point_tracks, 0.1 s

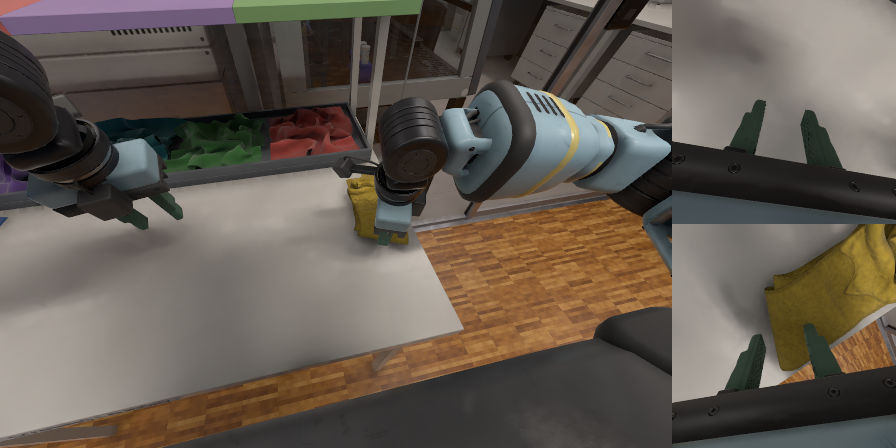R 93 8 457, 3 49 87, 19 -86 48, 42. L -271 -13 365, -5 42 91, 93 -31 19, 40. Base. Head -12 52. Camera 1201, 0 -62 -78
0: (395.5, 188.0, 0.353)
1: (382.2, 241.6, 0.442)
2: (385.1, 213.2, 0.472)
10: (86.8, 163.9, 0.256)
11: (177.7, 208.9, 0.371)
12: (135.5, 220.7, 0.359)
base: (0.000, 0.000, 0.000)
head: (-0.202, 0.902)

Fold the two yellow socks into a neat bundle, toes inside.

0: (393.8, 192.5, 0.360)
1: (380.9, 244.3, 0.449)
2: (383.9, 216.1, 0.479)
10: (86.8, 164.0, 0.256)
11: (177.5, 209.0, 0.371)
12: (135.8, 220.7, 0.360)
